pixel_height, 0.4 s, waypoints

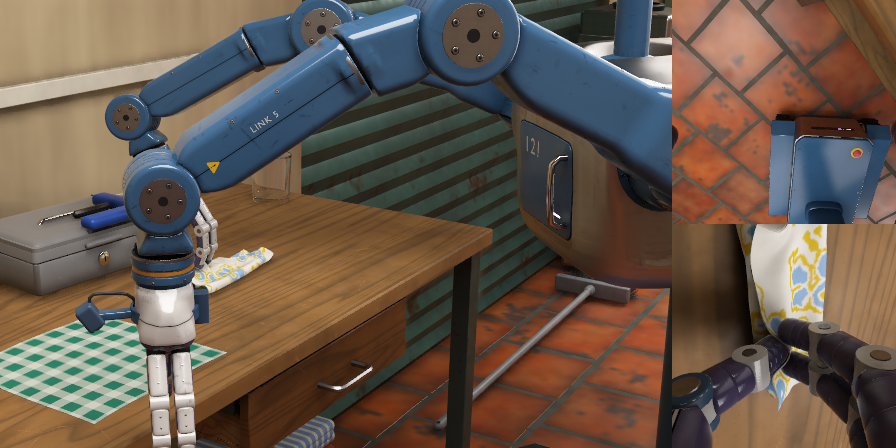R -204 527 1550, 42 89 -18, 81 -46 -37, 0, tips 0 -6 145, 12 4 146, -12 5 147. L -160 497 964, 0 100 0, -22 0 98, 126, tips 0 75 145, 12 -74 147, -12 -74 147. Camera 567, 0 29 96, 100 -1 0

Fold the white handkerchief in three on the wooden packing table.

R194255041508500520521t500486500i500514501m500514500 L168417070500500500500
